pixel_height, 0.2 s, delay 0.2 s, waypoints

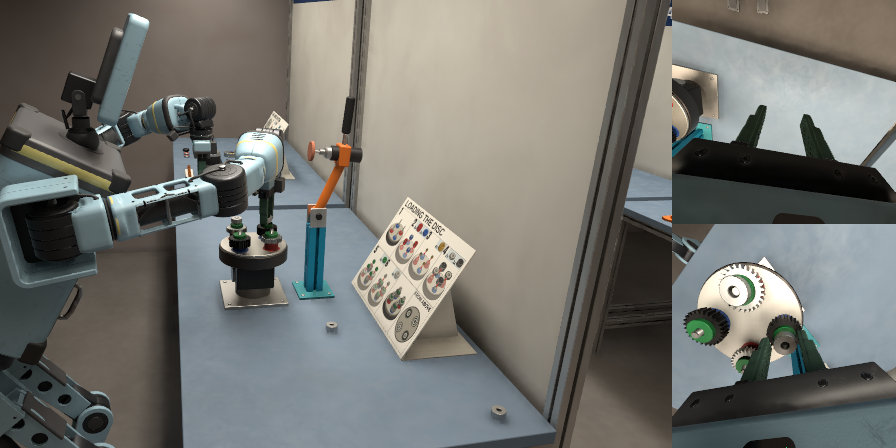R -160 508 1522, 0 100 1, 20 -1 98, 38. L -380 464 1728, 1 100 0, -27 1 96, 48. Base. Camera 719, 2 32 95, 100 -6 0

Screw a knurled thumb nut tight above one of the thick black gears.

R266216212500401499500 L201177254
